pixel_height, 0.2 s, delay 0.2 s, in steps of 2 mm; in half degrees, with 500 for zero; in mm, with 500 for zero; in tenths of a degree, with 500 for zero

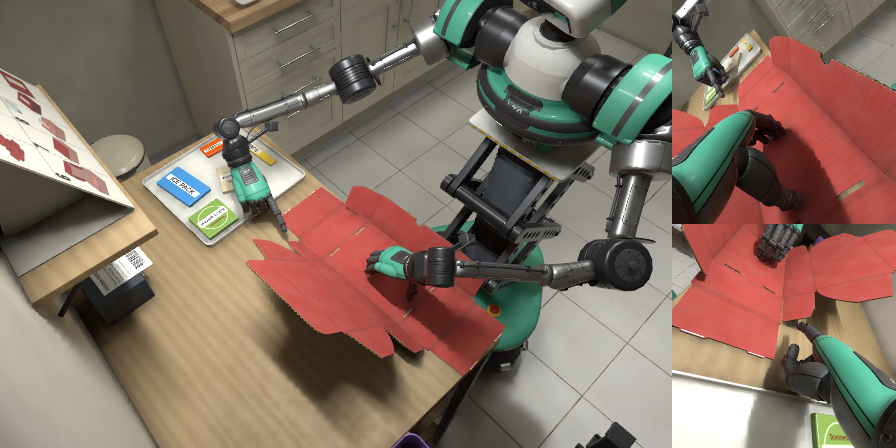R -199 949 757, 3 100 -2, 48 -3 -88, 0, tips 30 83 88, 27 143 97, 5 40 64, -10 38 59, -21 38 55. L 110 949 556, -2 100 0, 63 1 -78, 82, tips 8 2 124, 21 -95 126, 3 -96 125, -13 -97 121, -28 -97 106. Base. Camera 1785, -2 80 60, 100 3 0

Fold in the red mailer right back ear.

R273224414501500502500t500500500i500499500m500500500r500500500l500500500 L397281412502500499498t507499501i500500500m501500501r500500500 B500500500
